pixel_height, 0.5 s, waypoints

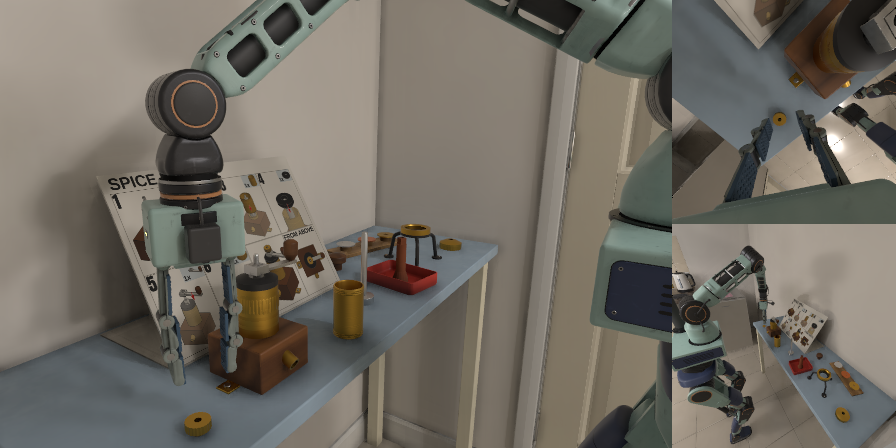R -150 273 483, 0 100 0, 88 0 48, 44. Base. Camera 357, 0 23 97, 100 -1 0

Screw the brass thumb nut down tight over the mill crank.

R195392049500479501500 B500500500
